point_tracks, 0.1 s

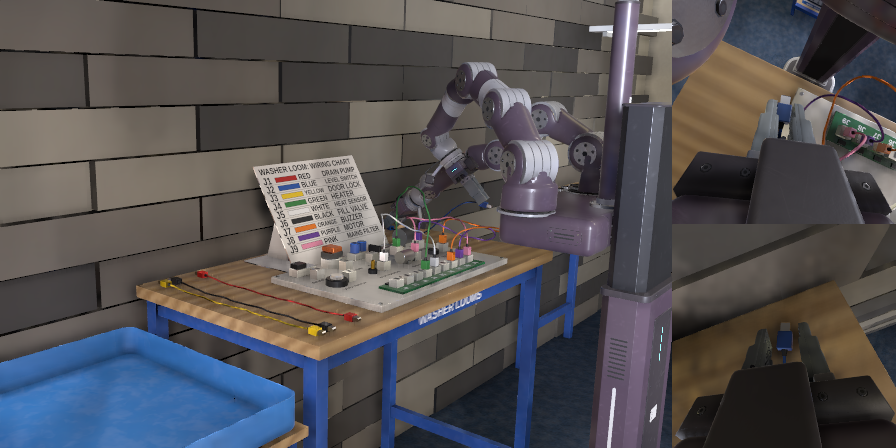R 188 -6 2383, -47 50 72, 79 -11 60, 34. L 411 -72 2007, 58 81 -11, -42 18 -89, 17. Base. Camera 479, 1 -98 -20
0: (410.7, 202.5, 2.296)
1: (385.0, 222.1, 2.367)
2: (396.9, 220.3, 2.399)
10: (455.3, 163.5, 2.020)
11: (479.2, 198.4, 1.990)
12: (482.3, 196.4, 2.023)
base: (0.000, 0.000, 0.000)

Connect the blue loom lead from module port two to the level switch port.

0: (410.8, 204.7, 2.298)
1: (385.0, 224.2, 2.368)
2: (397.0, 222.4, 2.400)
10: (455.3, 163.7, 2.020)
11: (480.0, 198.1, 1.998)
12: (481.7, 197.0, 2.016)
